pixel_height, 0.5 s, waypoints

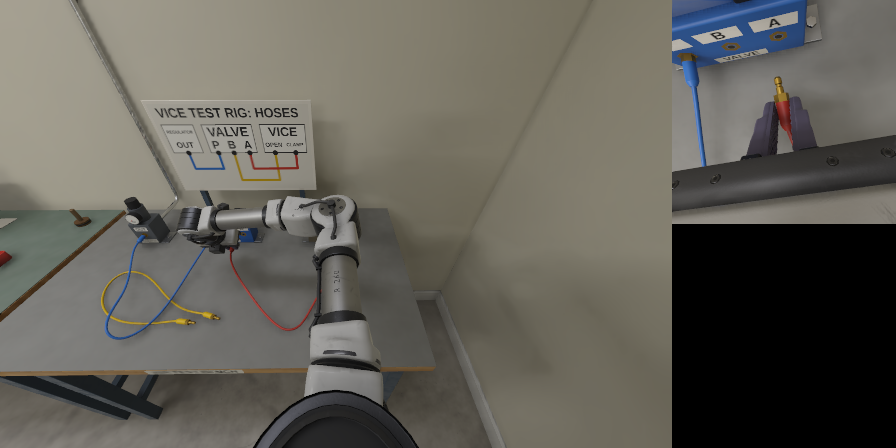R -351 546 531, -2 87 49, 100 0 5, 14. Base. Head 0 40. Camera 623, 0 64 76, 100 0 0

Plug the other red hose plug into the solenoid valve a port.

R234244056500504500486
